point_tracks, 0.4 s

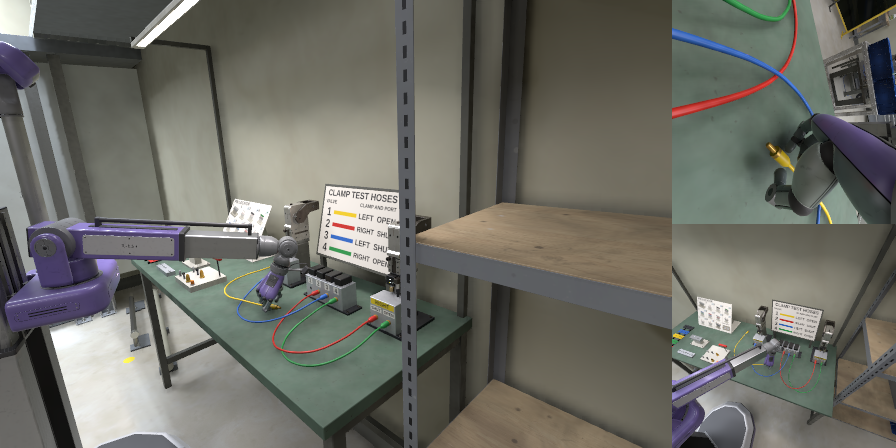R -230 296 1281, -13 75 65, -44 54 -71, 9, tips 18 27 104, 18 68 106, 7 34 81, -9 30 75, -18 31 66. Base. Camera 586, -6 -97 -24
0: (271.8, 283.7, 1.203)
1: (273.8, 302.1, 1.292)
2: (269.2, 307.8, 1.271)
3: (0.018, 0.027, 0.104)
4: (0.018, 0.068, 0.106)
5: (0.007, 0.034, 0.081)
6: (-0.009, 0.030, 0.075)
7: (-0.018, 0.031, 0.066)
base: (0.000, 0.000, 0.000)

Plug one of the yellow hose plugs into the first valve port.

0: (268.4, 274.9, 1.212)
1: (272.9, 297.7, 1.289)
2: (268.1, 303.3, 1.264)
3: (0.018, 0.026, 0.104)
4: (0.018, 0.069, 0.105)
5: (0.006, 0.036, 0.086)
6: (-0.009, 0.031, 0.078)
7: (-0.018, 0.032, 0.070)
